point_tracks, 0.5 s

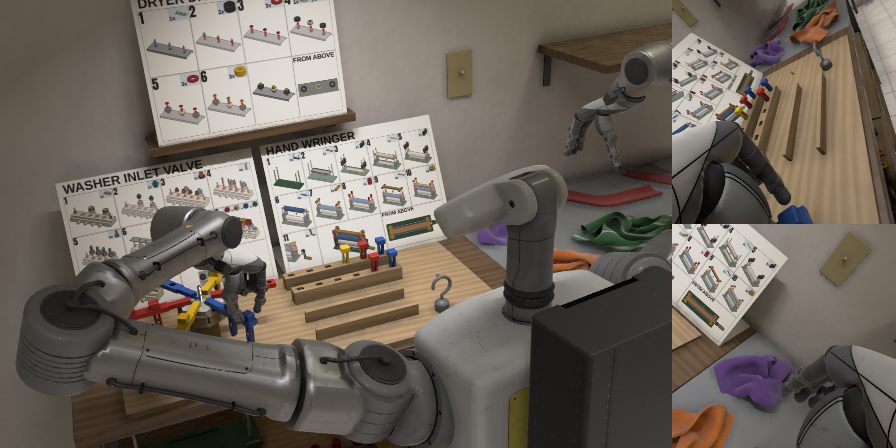R 528 -139 1563, 8 90 42, -46 -34 82, 104, tips 9 -10 133, 25 112 135, 7 113 135, -11 113 131. L -157 156 1359, 4 89 45, -63 37 -68, 16, tips 15 -28 134, 16 -72 135, 7 -49 71, -11 -45 65. Base. Camera 826, -8 -90 -42
0: (594.7, 99.2, 1.513)
1: (613.6, 164.1, 1.512)
2: (569.5, 147.9, 1.614)
3: (0.009, -0.010, 0.133)
4: (0.025, 0.112, 0.135)
5: (0.007, 0.113, 0.135)
6: (-0.011, 0.113, 0.131)
10: (241.1, 251.4, 1.306)
11: (240.6, 314.5, 1.347)
12: (254.7, 305.5, 1.372)
13: (0.015, -0.028, 0.134)
14: (0.016, -0.072, 0.135)
15: (0.007, -0.049, 0.071)
16: (-0.011, -0.045, 0.065)
base: (0.000, 0.000, 0.000)

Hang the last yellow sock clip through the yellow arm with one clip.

0: (594.6, 99.1, 1.512)
1: (613.5, 164.0, 1.512)
2: (569.4, 147.9, 1.613)
10: (241.2, 221.8, 1.298)
11: (241.7, 286.2, 1.339)
12: (254.4, 277.9, 1.363)
13: (0.015, -0.029, 0.134)
15: (0.006, -0.047, 0.079)
16: (-0.011, -0.044, 0.071)
